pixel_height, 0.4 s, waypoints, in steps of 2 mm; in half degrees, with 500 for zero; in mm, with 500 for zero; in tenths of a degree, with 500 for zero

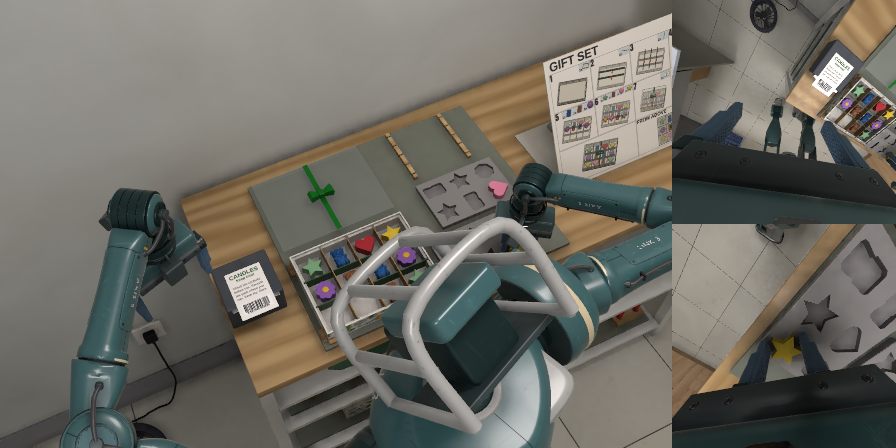R 291 1245 814, 0 100 0, -98 0 20, 41. L -323 958 569, 0 100 0, 72 0 70, 110. Base. Camera 2147, -6 81 58, 100 7 0

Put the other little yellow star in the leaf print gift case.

R516246450500500500478 L175288594
